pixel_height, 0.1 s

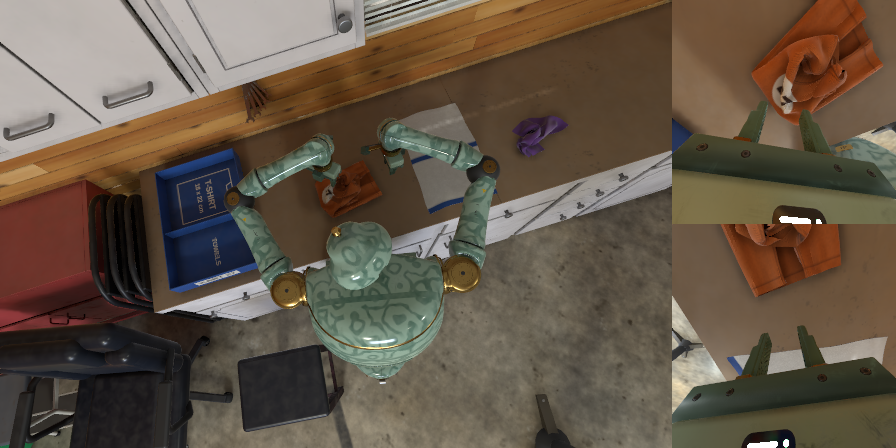R 67 1125 587, 0 100 0, -33 0 94, 38. L -157 1111 539, -3 100 0, 87 3 -48, 45. Base. Camera 1246, -10 94 32, 99 11 0

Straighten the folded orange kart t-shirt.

R381166118501497500500 L322179133500518500498 B500500500
